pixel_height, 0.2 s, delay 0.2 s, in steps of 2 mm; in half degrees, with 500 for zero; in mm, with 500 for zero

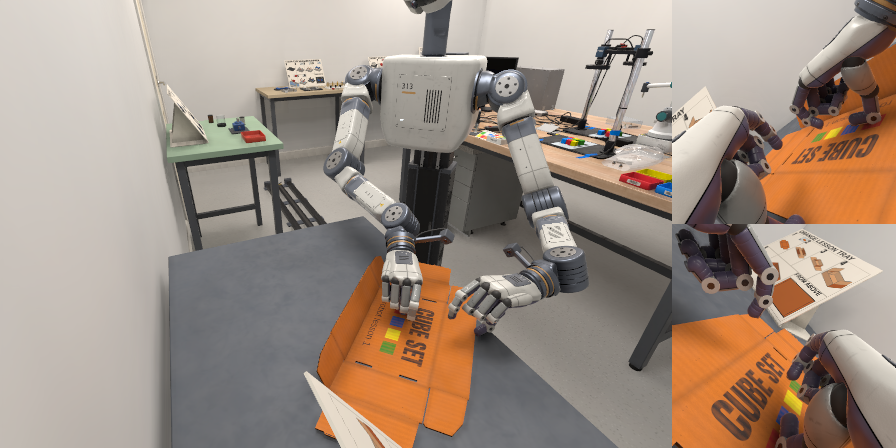R 136 501 535, -7 87 -49, -8 -49 -87, 17, tips 7 26 105, 17 72 107, 6 43 74, -10 40 66, -21 39 60. L 234 480 506, -62 75 -24, 71 66 25, 46, tips 8 -4 119, 15 -86 120, 6 -44 75, -10 -40 66, -22 -39 60. Camera 1367, -1 47 88, 100 1 0

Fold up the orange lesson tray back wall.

R404328421497502498513t509486501i500500500m500500500r500500500l500500500 L453322440501501503485t516493499i499501499m500500500r500500499l500500500
